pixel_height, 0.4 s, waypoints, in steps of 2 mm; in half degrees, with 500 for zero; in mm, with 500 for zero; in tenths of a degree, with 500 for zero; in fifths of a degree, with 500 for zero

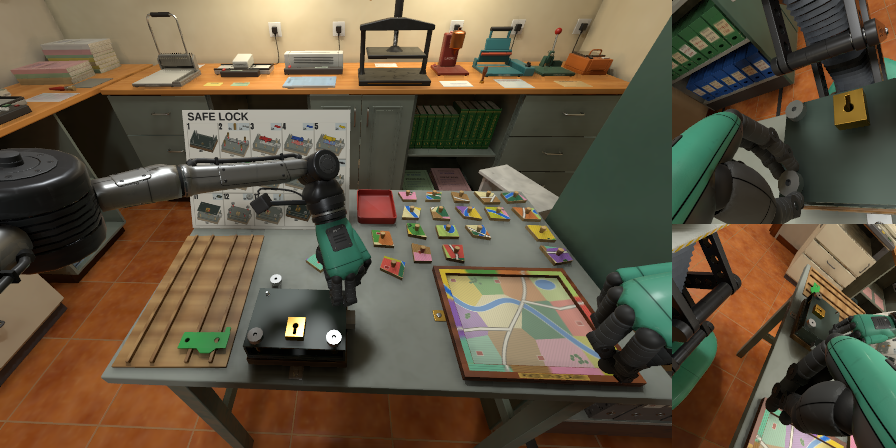R 287 304 123, 0 100 0, -100 0 8, 0, tips 15 58 119, 22 45 123, 5 40 120, -10 42 57, -21 42 52. L -6 428 307, -1 100 0, -41 0 91, 17, tips 15 -29 124, 23 -61 125, 6 -63 125, -10 -41 57, -22 -42 51. Base. Head 6 34. Camera 1306, -1 65 76, 100 1 0

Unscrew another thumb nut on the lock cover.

R618365501500500500500t502506497i499495498m500501500r500501500l500500500 L335290439500434500485t501490498i500503499m500506498r500499499l501501500
